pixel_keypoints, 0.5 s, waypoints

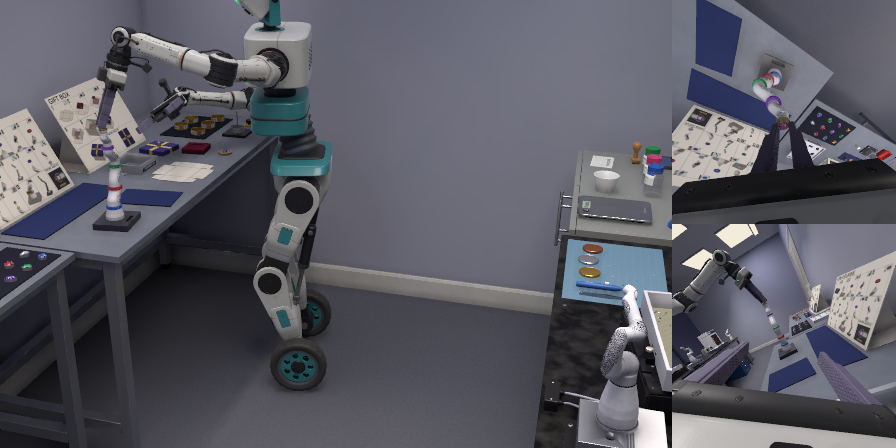R -638 -362 3006, -20 44 -87, -80 43 41, 128. L -688 -296 2517, -32 92 24, 38 36 -85, 18. Base. Camera 1041, 0 -92 -39

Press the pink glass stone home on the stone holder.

R331328500 L277290500267350503266347497 B500500500
